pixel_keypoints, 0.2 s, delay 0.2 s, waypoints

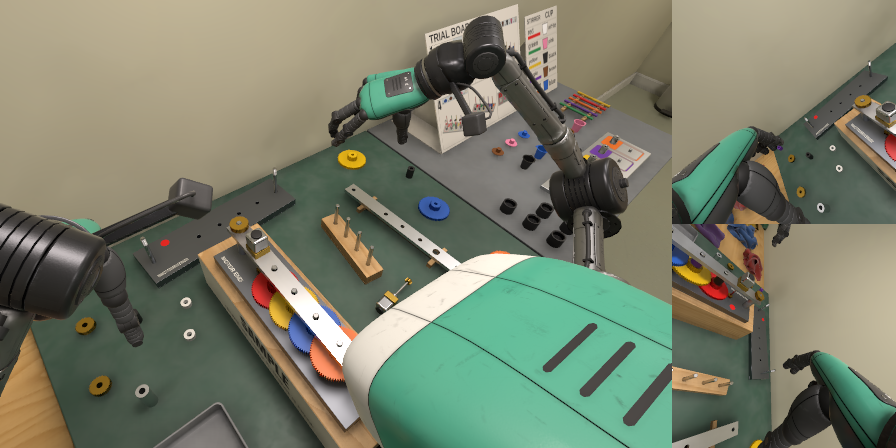R 58 -148 642, -16 34 93, -98 0 -18, 96, tips 15 -12 123, 24 105 124, 6 106 125, -10 40 66, -21 39 60. L -241 76 406, -8 66 75, 62 62 -48, 96, tips 15 12 123, 21 -106 124, 4 -106 125, -13 -107 122, -28 -104 102. Base. Camera 621, 8 -66 -75

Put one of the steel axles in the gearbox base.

R562301539580399492514393511t500500500i499500500m500500500r500500500l500500500 L227493499 B500500500
